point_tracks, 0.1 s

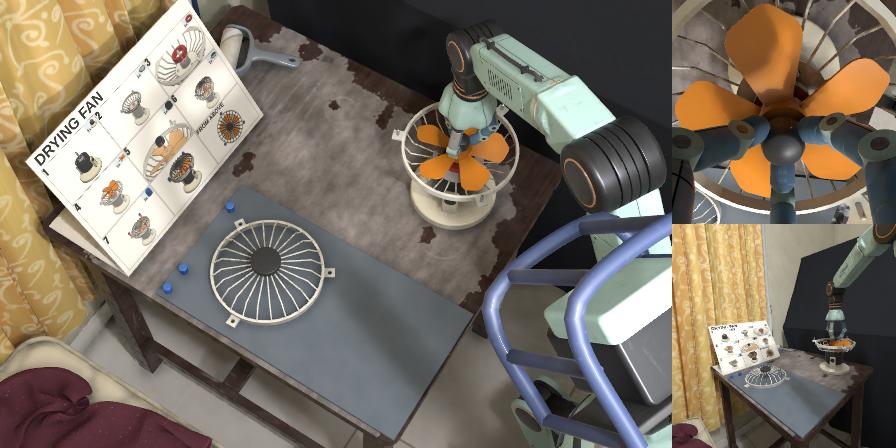R 218 -146 1761, 2 47 88, 57 72 -40, 24, tips 0 -20 146, 16 10 146, -19 10 146. Base. Camera 1664, -2 -48 -88
0: (468.0, 97.9, 1.655)
1: (453.4, 129.7, 1.770)
2: (469.1, 146.9, 1.752)
3: (0.000, -0.020, 0.146)
4: (0.016, 0.010, 0.146)
5: (-0.019, 0.010, 0.146)
base: (0.000, 0.000, 0.000)

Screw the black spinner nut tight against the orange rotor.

0: (468.0, 97.9, 1.655)
1: (455.9, 132.8, 1.766)
2: (466.2, 144.0, 1.755)
3: (0.000, -0.010, 0.142)
4: (0.004, 0.004, 0.140)
5: (-0.008, 0.003, 0.140)
